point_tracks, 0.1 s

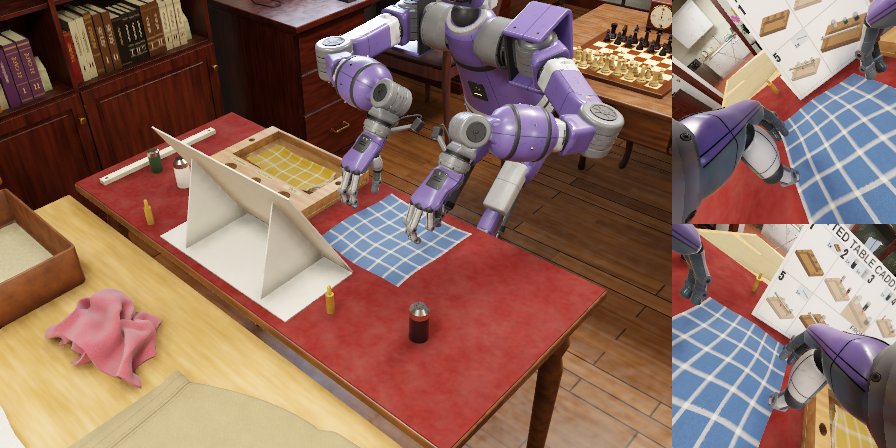R 62 -65 1553, 4 81 59, -73 43 -53, 56, tips 15 12 124, 24 82 126, 6 82 125, -10 40 66. L 188 10 1441, 5 81 59, 73 -43 53, 56, tips 15 -12 125, 24 -82 125, 7 -82 125, -10 -40 66. Base. Camera 935, -5 -81 -59
0: (361.6, 147.1, 1.483)
1: (374.5, 187.1, 1.573)
2: (350.6, 200.7, 1.533)
3: (0.015, 0.012, 0.124)
4: (0.024, 0.082, 0.126)
5: (0.006, 0.082, 0.125)
6: (-0.010, 0.040, 0.066)
10: (426.9, 178.9, 1.371)
11: (437.2, 219.9, 1.461)
12: (413.0, 235.7, 1.421)
13: (0.015, -0.012, 0.125)
14: (0.024, -0.082, 0.125)
15: (0.007, -0.082, 0.125)
16: (-0.010, -0.040, 0.066)
base: (0.000, 0.000, 0.000)

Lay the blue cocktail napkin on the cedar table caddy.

0: (361.1, 159.1, 1.499)
1: (373.7, 197.9, 1.590)
2: (350.4, 211.9, 1.549)
10: (425.8, 191.2, 1.388)
11: (435.9, 230.9, 1.478)
12: (412.2, 247.0, 1.438)
13: (0.015, -0.011, 0.125)
15: (0.006, -0.083, 0.125)
